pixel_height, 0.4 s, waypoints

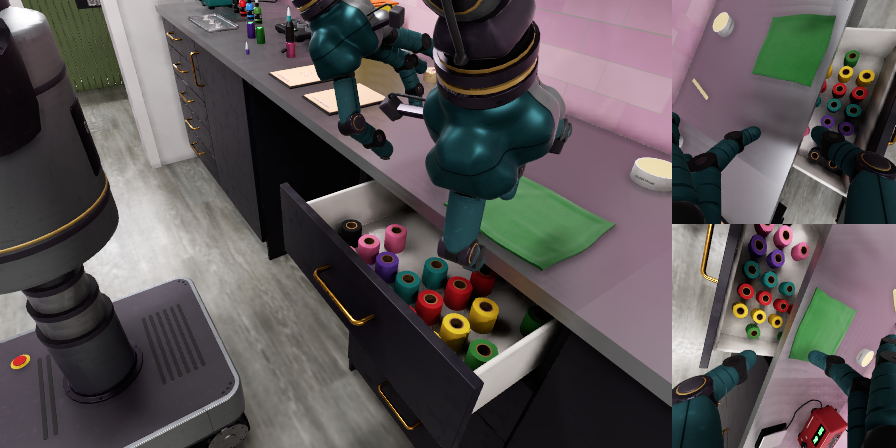R 212 333 448, 33 89 31, 51 -44 74, 89, tips 0 -62 232, 37 159 211, 0 55 234, -37 159 211. L 121 324 726, 57 82 -2, -54 36 -76, 87, tips 0 62 232, 37 -164 206, 0 -53 235, -37 -164 206. Camera 639, 1 61 79, 100 -1 0

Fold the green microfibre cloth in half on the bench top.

R526227298513529496497t500501500i500505495m500499500r500505495 L418142303509531485493t500496500i500499500m500501500r500499500
